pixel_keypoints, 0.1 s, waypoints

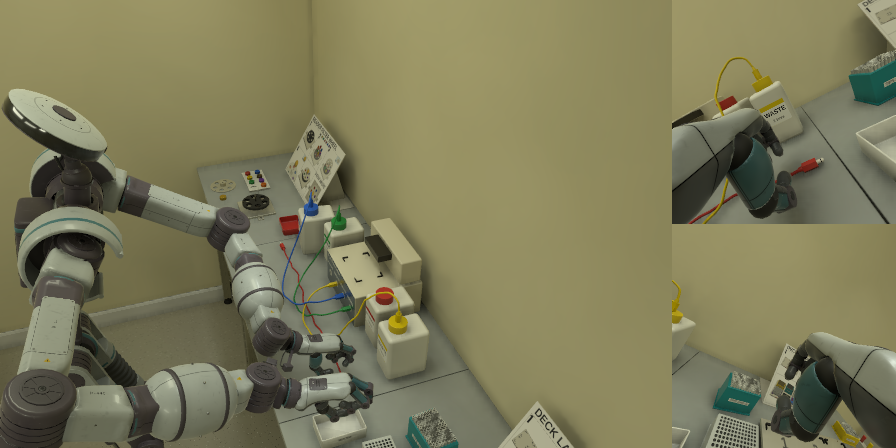R 48 439 1399, 54 68 50, 84 -48 -25, 16, tips 24 33 133, 26 84 135, 8 54 93. L 8 431 1768, 36 75 55, -86 50 -12, 15, tips 24 -33 133, 26 -83 135, 8 -54 93. Base. Camera 1394, 0 -83 -56

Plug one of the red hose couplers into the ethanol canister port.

R492736501514781500525772501t500500500i499500500m500499500 L491677500498723499509714500t500500500i500501500m500500499 B500500500
